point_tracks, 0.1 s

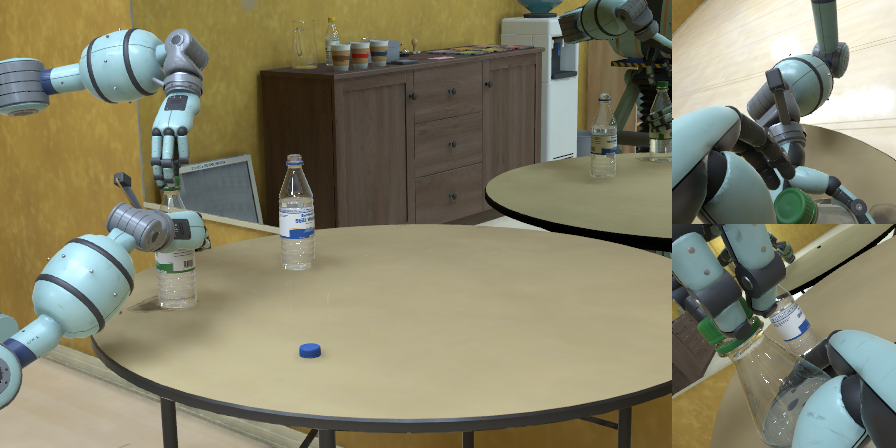R -280 20 1885, -37 22 90, 91 -12 40, 34, tips 15 20 123, 21 69 124, 4 70 125, -11 78 121. L -272 -78 1838, 2 97 24, 9 -24 97, 43, tips 16 -17 124, 24 -76 125, 6 -76 126, -10 -41 65. Camera 1294, -3 -97 -22
0: (186.7, 218.9, 1.776)
1: (153.2, 236.8, 1.874)
2: (184.4, 232.9, 1.896)
3: (0.015, 0.020, 0.123)
4: (0.021, 0.069, 0.124)
5: (0.004, 0.070, 0.125)
6: (-0.011, 0.078, 0.121)
10: (165.3, 102.8, 1.810)
11: (173.9, 172.0, 1.869)
12: (165.0, 179.5, 1.808)
13: (0.016, -0.017, 0.124)
14: (0.024, -0.076, 0.125)
15: (0.006, -0.076, 0.126)
16: (-0.010, -0.041, 0.065)

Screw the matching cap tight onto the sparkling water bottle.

0: (187.0, 220.5, 1.777)
1: (157.9, 238.1, 1.878)
2: (180.3, 235.5, 1.893)
3: (0.015, 0.043, 0.118)
4: (0.021, 0.055, 0.121)
5: (0.004, 0.060, 0.121)
6: (-0.011, 0.072, 0.120)
10: (165.7, 102.5, 1.812)
11: (169.1, 171.8, 1.870)
12: (171.4, 178.9, 1.810)
13: (0.016, -0.017, 0.125)
14: (0.024, -0.075, 0.125)
